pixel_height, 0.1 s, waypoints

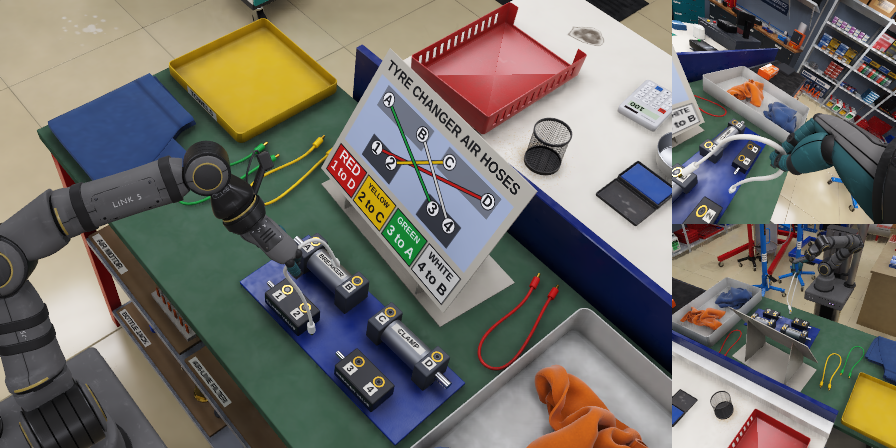R -26 1005 687, 23 95 20, 64 1 -77, 0, tips 12 35 105, 18 39 104, 4 42 105. Base. Camera 1315, 3 80 61, 100 -4 0

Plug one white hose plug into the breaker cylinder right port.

R293262310499500501500t502515494i499494497m500495498 B500500500
